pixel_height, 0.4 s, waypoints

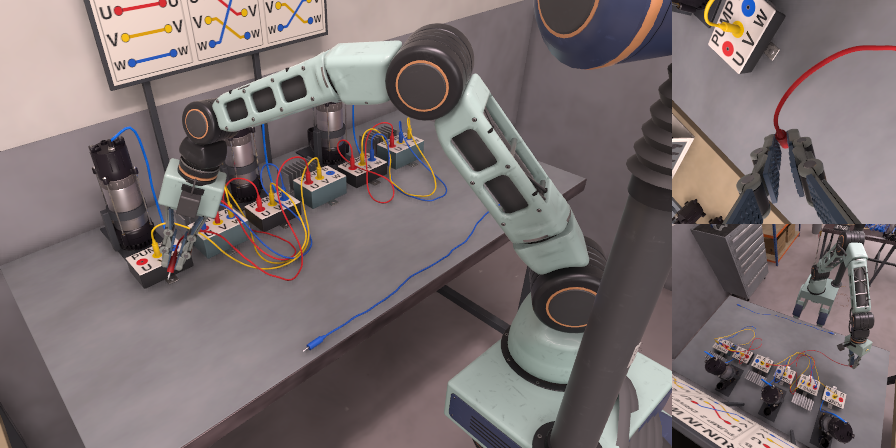R -316 567 742, -40 92 -2, 91 40 8, 11. Base. Camera 715, -2 56 83, 100 4 0

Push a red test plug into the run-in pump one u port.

R153236158541469501489 B500500500
